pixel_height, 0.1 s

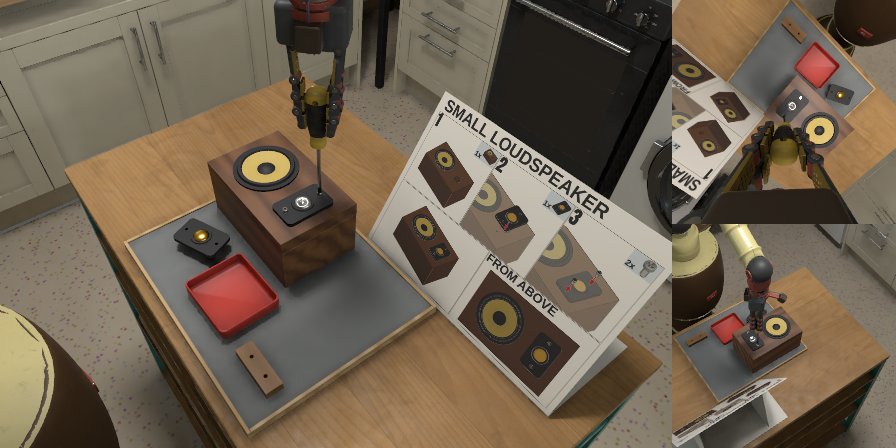R -27 505 672, 0 100 0, -99 0 16, 30. Camera 803, 0 74 67, 100 0 0

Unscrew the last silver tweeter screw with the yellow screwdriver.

R317115297499500500491
